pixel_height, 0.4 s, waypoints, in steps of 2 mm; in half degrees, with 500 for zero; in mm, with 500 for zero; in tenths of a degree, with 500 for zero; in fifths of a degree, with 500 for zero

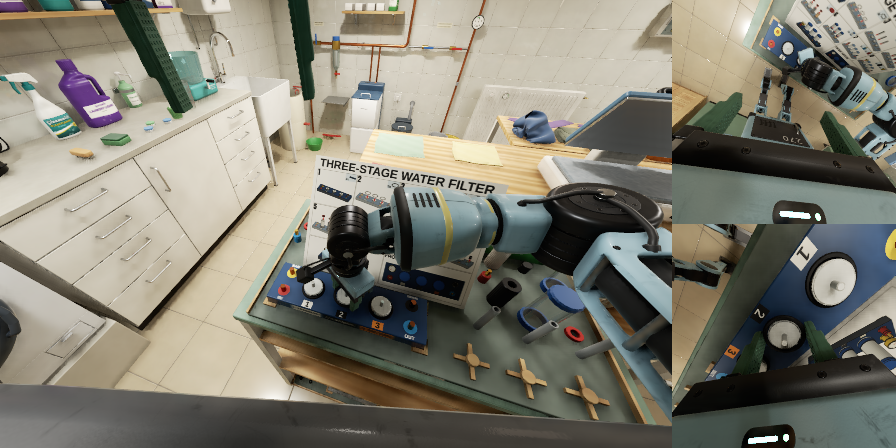R 22 480 251, 0 100 0, -58 0 82, 55. L -87 59 234, 8 100 -5, 100 -7 6, 110. Base. Head 3 45. Camera 1394, 0 71 71, 100 0 0

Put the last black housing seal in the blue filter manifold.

R344295453500500500491 L241089668 B500500500
